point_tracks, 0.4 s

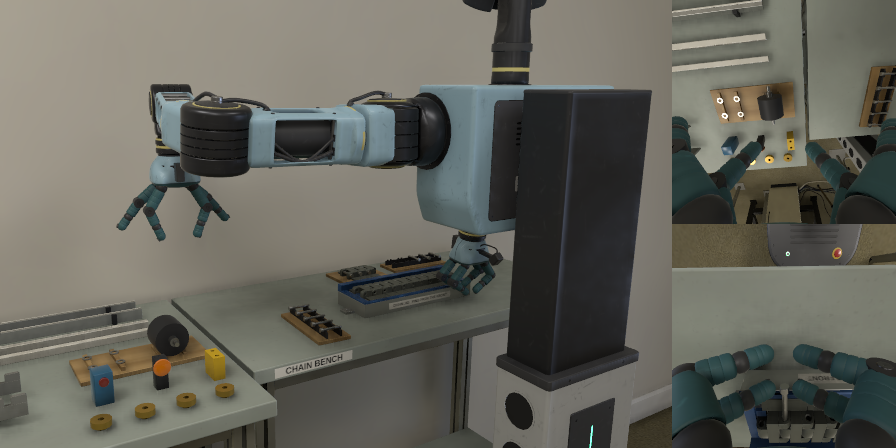R 285 156 1449, -6 95 31, -85 11 -51, 15, tips 19 -16 109, 19 15 109, -19 15 109, -19 -16 109. L -283 9 1161, 0 98 21, 90 -9 42, 112, tips 19 92 115, 19 -91 115, -19 -32 131, -19 31 132. Base. Camera 483, 1 -98 -22
0: (470.0, 242.4, 1.412)
1: (468.9, 291.7, 1.458)
2: (457.2, 294.3, 1.440)
3: (0.019, -0.016, 0.109)
4: (0.019, 0.015, 0.109)
5: (-0.019, 0.015, 0.109)
6: (-0.019, -0.016, 0.109)
10: (173.1, 161.1, 1.135)
11: (212.6, 224.9, 1.188)
12: (138.3, 231.7, 1.133)
13: (0.019, 0.092, 0.115)
14: (0.019, -0.091, 0.115)
15: (-0.019, -0.032, 0.131)
16: (-0.019, 0.031, 0.132)
base: (0.000, 0.000, 0.000)

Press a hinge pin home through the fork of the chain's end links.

0: (470.3, 243.4, 1.411)
1: (467.8, 292.1, 1.460)
2: (456.6, 294.6, 1.443)
3: (0.019, -0.013, 0.109)
4: (0.019, 0.013, 0.109)
5: (-0.019, 0.013, 0.109)
6: (-0.019, -0.013, 0.109)
10: (173.1, 161.1, 1.135)
11: (212.6, 224.9, 1.189)
12: (138.3, 231.7, 1.133)
16: (-0.019, 0.031, 0.131)
